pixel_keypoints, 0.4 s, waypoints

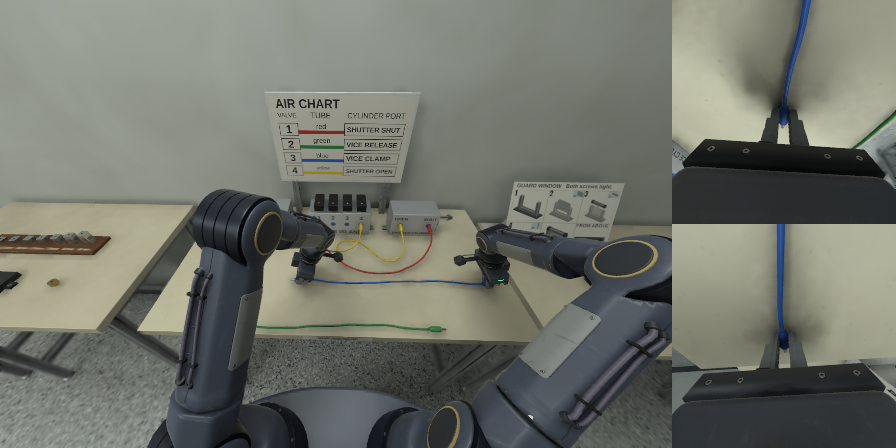R 502 193 742, 34 69 64, 1 -68 73, 13. L -122 183 754, -34 69 64, -1 68 -73, 13. Base. Camera 664, 0 -73 -68

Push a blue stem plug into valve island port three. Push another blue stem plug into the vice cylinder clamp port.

R652538452649576466646568454 L467533451457570466460562454 B500500500
